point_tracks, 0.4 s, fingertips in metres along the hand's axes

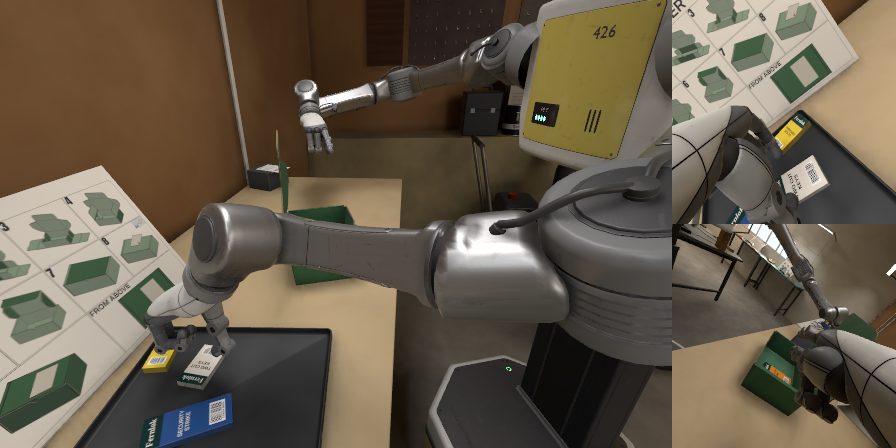R -41 -187 960, 9 98 20, 16 19 -97, 0, tips 30 105 101, 29 155 105, 5 37 83, -10 34 77. L -206 189 488, 5 90 43, 98 5 -21, 28, tips 15 -20 123, 16 -82 124, 6 -47 80, -11 -44 71. Camera 1263, -4 -90 -43
0: (317.1, 117.8, 0.936)
1: (320.9, 159.9, 0.970)
2: (321.6, 159.9, 0.950)
3 thumb: (0.030, 0.105, 0.101)
4 index: (0.029, 0.155, 0.105)
5 middle: (0.005, 0.037, 0.083)
6 ring: (-0.010, 0.034, 0.077)
10: (178.2, 282.6, 0.437)
11: (212.8, 350.3, 0.483)
12: (184.2, 346.2, 0.493)
13 thumb: (0.015, -0.020, 0.123)
14 index: (0.016, -0.082, 0.124)
15 middle: (0.006, -0.047, 0.080)
16 ring: (-0.011, -0.044, 0.071)

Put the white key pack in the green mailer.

0: (317.1, 117.7, 0.936)
1: (320.9, 159.9, 0.970)
2: (321.6, 159.9, 0.950)
4 index: (0.029, 0.154, 0.105)
10: (180.4, 291.1, 0.443)
11: (214.5, 357.3, 0.489)
12: (186.0, 353.0, 0.499)
13 thumb: (0.014, -0.019, 0.122)
16 ring: (-0.011, -0.044, 0.072)
